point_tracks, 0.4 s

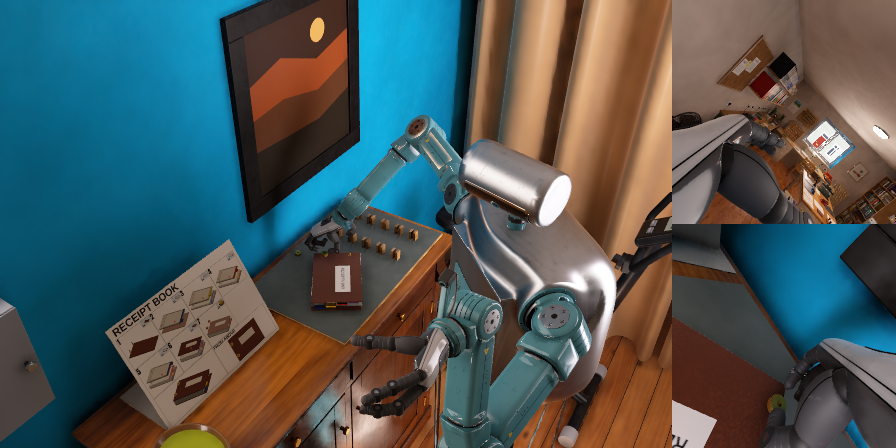R -38 91 2053, 4 81 59, -97 -10 20, 16, tips 17 25 107, 17 69 108, 6 44 75. L 40 212 942, -99 9 -7, -11 -59 80, 96, tips 15 12 123, 21 -106 124, 4 -106 125. Base. Camera 1339, -3 -81 -59
0: (321.0, 221.0, 1.982)
1: (328.4, 252.4, 2.049)
2: (317.3, 251.1, 2.056)
3: (0.017, 0.025, 0.107)
4: (0.017, 0.069, 0.108)
5: (0.006, 0.044, 0.075)
10: (444.2, 360.8, 0.951)
11: (357.4, 340.1, 0.989)
12: (368.8, 401.6, 0.896)
13: (0.015, 0.012, 0.123)
14: (0.021, -0.106, 0.124)
15: (0.004, -0.106, 0.125)
base: (0.000, 0.000, 0.000)

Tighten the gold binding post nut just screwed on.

0: (320.6, 221.1, 1.982)
1: (328.3, 251.2, 2.054)
2: (316.9, 252.5, 2.051)
10: (444.0, 360.8, 0.951)
11: (357.2, 340.1, 0.989)
12: (368.6, 401.6, 0.896)
